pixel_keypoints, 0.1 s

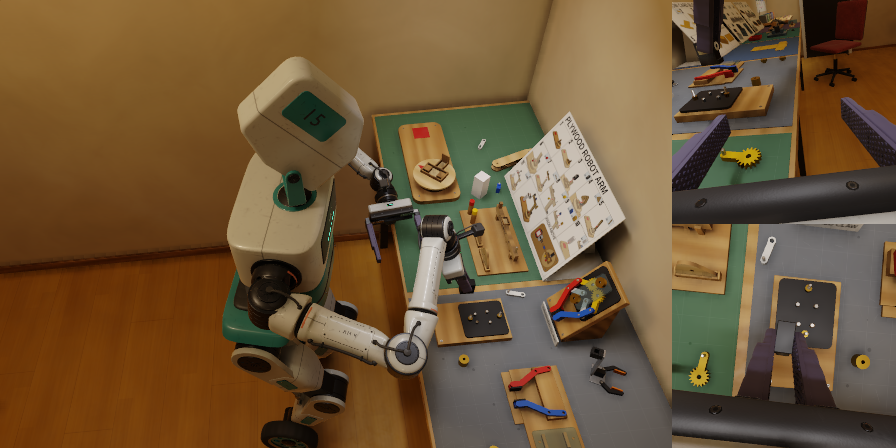R 337 155 1478, 42 56 71, 3 78 -63, 19. L 190 84 1631, 19 86 -48, -98 18 -8, 128. Base. Camera 1407, -5 -63 -77

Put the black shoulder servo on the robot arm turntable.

R614551500626581496628590504 L555489500540549500589535500 B476499547
